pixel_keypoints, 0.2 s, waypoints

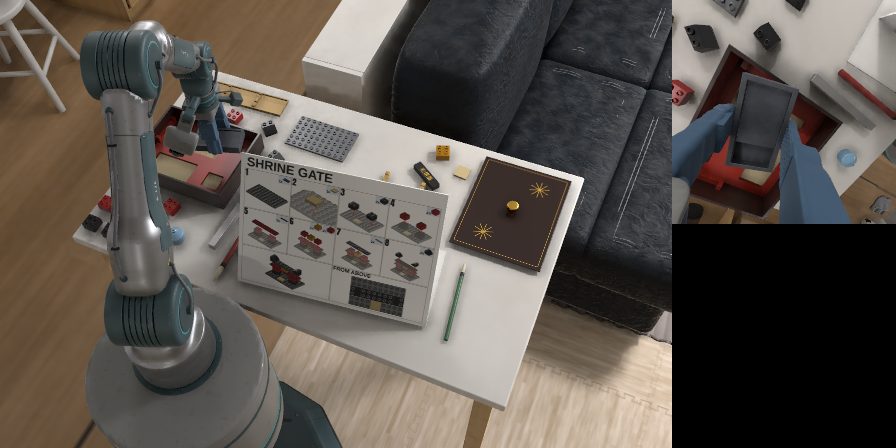R -278 -177 1686, 7 64 77, -14 77 -63, 58. Base. Camera 1376, -7 -56 -82

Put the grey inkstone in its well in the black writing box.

R346331504362374502350404507 B500500500
